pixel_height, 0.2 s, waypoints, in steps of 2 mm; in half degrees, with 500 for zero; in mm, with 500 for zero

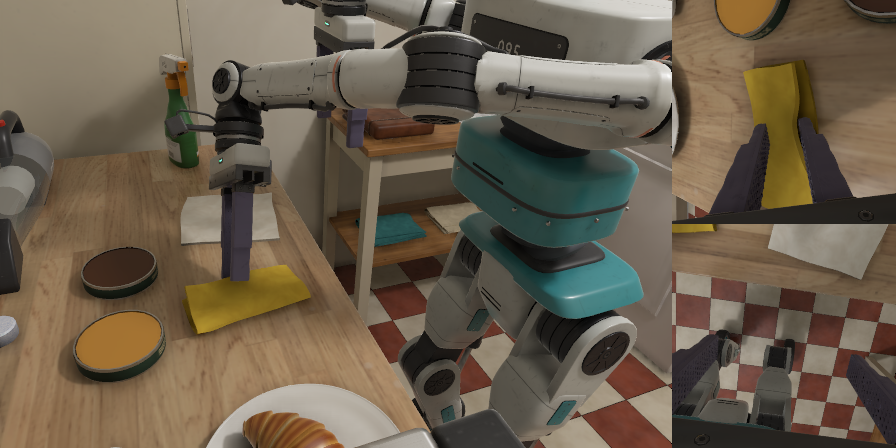R 15 271 759, 0 100 0, -35 0 94, 128. L -122 411 543, 2 83 -56, -47 51 72, 30. Camera 1358, 2 52 86, 100 -4 0

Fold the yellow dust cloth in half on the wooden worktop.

R338123543 L228255478511501507509
